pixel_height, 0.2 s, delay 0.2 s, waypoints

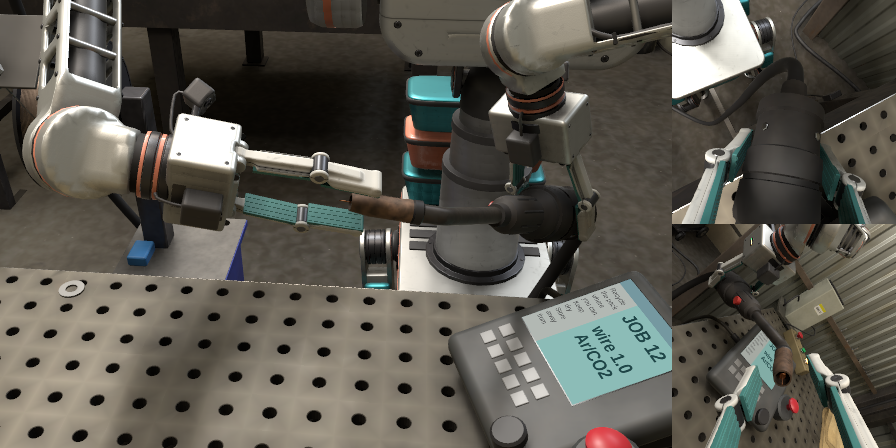R 15 381 584, 97 24 4, 24 -91 -33, 54. L 280 518 757, 30 95 9, 73 -16 -67, 71. Camera 627, 0 57 82, 100 1 0

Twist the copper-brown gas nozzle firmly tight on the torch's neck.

R305177267498500500501 L549213116501502498490
